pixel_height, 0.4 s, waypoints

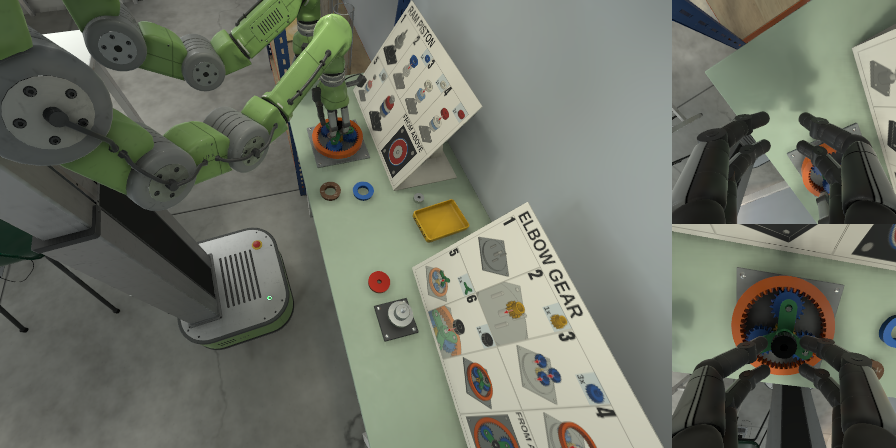R -4 649 660, 0 100 0, 40 0 -91, 35, tips 19 -25 146, 18 26 147, -18 25 147, -18 -25 146. L -65 630 827, 0 100 0, 96 0 -28, 32, tips 18 24 147, 18 -24 147, -18 -24 147, -18 23 147. Base. Camera 727, 1 88 47, 100 -1 0

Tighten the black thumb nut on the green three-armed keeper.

R335127079500414500501t500500500i500500500m500500499r500500500 L312079097500500500501t500501500i500500500m500500500r500500500 B500500500
